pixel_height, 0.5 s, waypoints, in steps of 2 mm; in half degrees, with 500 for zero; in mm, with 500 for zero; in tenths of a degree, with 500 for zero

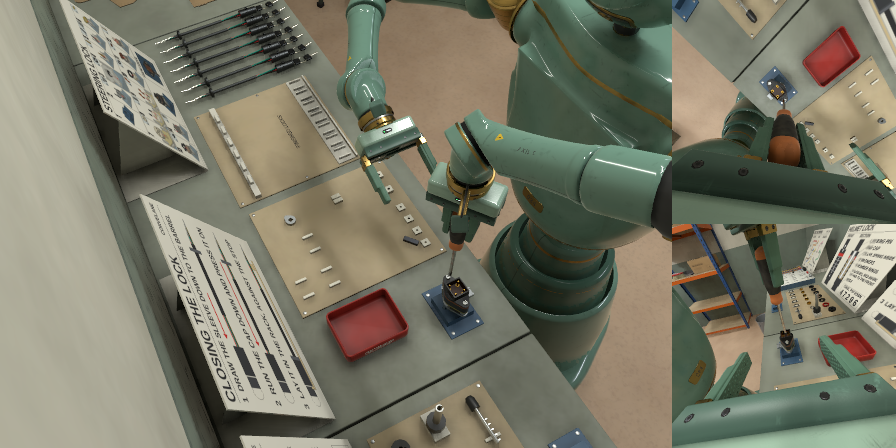R 92 923 715, 41 35 -84, -90 -1 -44, 95. L 159 870 583, 0 100 0, -88 0 48, 29. Base. Camera 1919, -4 82 57, 100 5 0

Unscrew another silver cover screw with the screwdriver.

R410185498 L463235525500634500471 B500500500
